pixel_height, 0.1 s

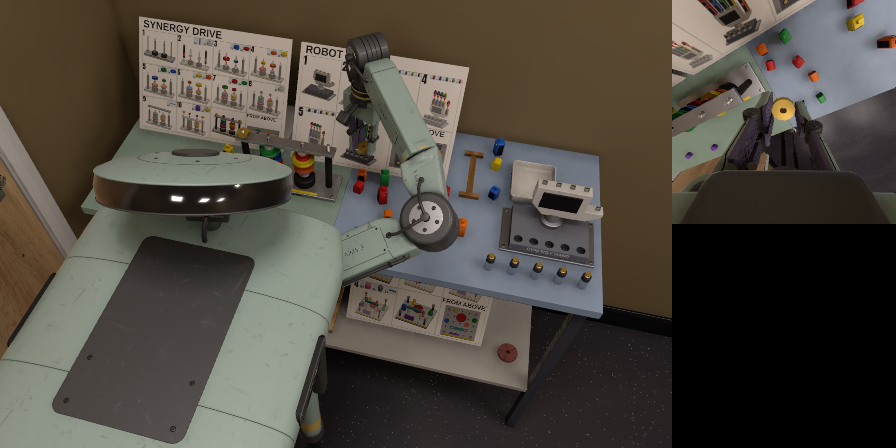R 61 962 978, 1 100 0, 76 0 -65, 27. Base. Camera 1175, 0 79 61, 100 0 0

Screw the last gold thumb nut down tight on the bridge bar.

R347133220500482500473 B500500500
